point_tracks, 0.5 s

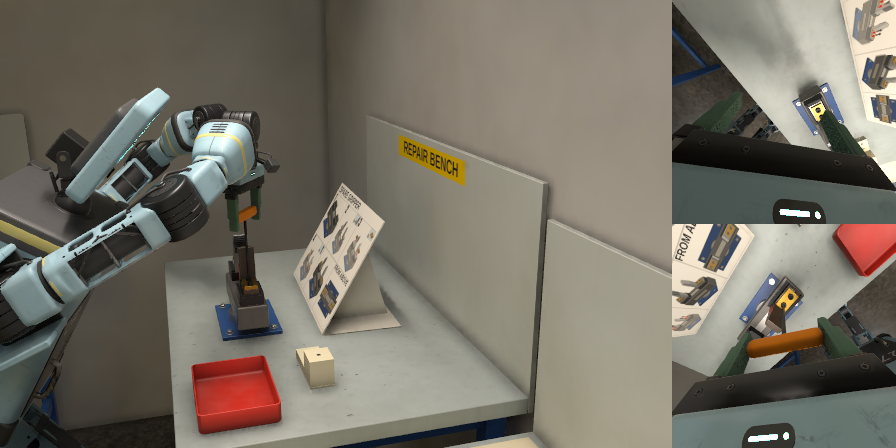R -202 -9 1519, 1 96 29, -36 27 -89, 89. L -313 -70 1787, 3 96 28, 86 12 -49, 110. Base. Camera 1546, -2 -96 -28
0: (241.7, 166.2, 1.485)
1: (256.0, 212.6, 1.568)
2: (232.4, 225.6, 1.470)
10: (212.4, 151.3, 1.754)
11: (235.4, 199.0, 1.755)
12: (197.0, 194.0, 1.819)
base: (0.000, 0.000, 0.000)

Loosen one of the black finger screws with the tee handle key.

0: (240.8, 166.1, 1.486)
1: (266.1, 218.2, 1.522)
2: (221.6, 219.3, 1.520)
